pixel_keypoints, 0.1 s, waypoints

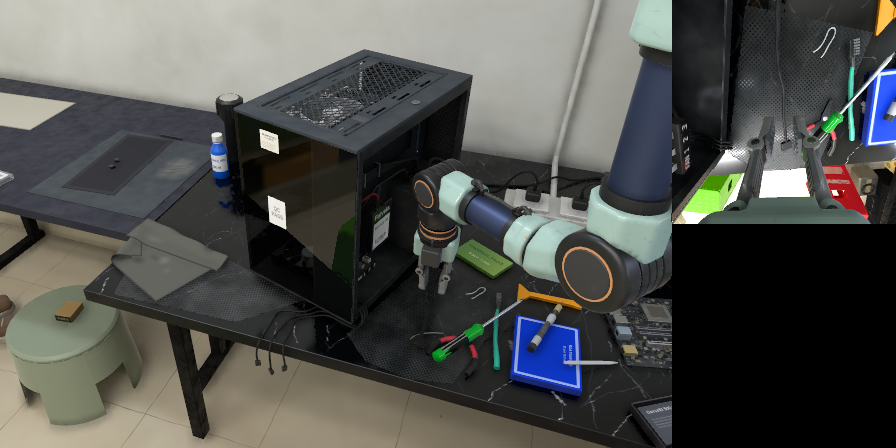R 183 109 1047, 6 73 68, 92 22 -32, 24. Base. Camera 789, 1 -82 -58

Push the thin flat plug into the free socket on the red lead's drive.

R600527524582598510605606512 B500500500
